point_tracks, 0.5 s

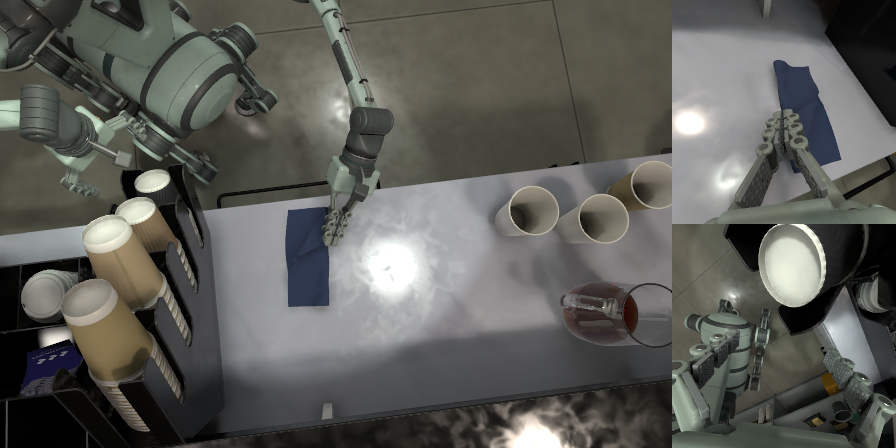R -392 -110 921, 0 15 99, -61 78 -12, 116. L -9 24 1010, -29 83 48, -91 -8 -41, 1. Camera 1786, 0 -15 -99
0: (84.5, 141.6, 0.802)
1: (141.7, 133.2, 0.928)
2: (91.5, 191.3, 0.913)
10: (349.0, 182.2, 0.952)
11: (325.6, 234.7, 1.005)
12: (335.4, 235.4, 1.014)

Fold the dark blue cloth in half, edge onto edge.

0: (84.5, 141.6, 0.802)
1: (141.8, 133.2, 0.929)
2: (91.5, 191.3, 0.913)
10: (344.8, 176.4, 0.908)
11: (316.2, 226.0, 0.970)
12: (326.1, 229.2, 0.974)
